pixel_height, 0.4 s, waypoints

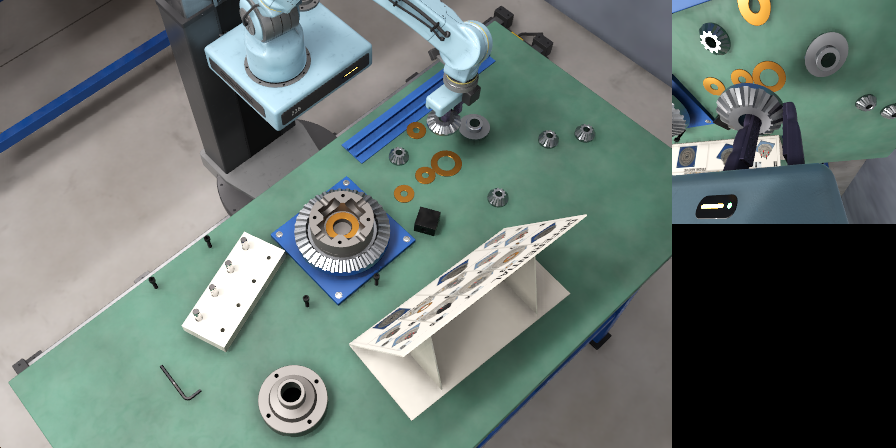R 204 1309 1016, 0 100 0, 75 0 66, 26. Base. Camera 1453, -3 87 49, 100 4 0

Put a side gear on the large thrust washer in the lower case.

R402151149500500500490
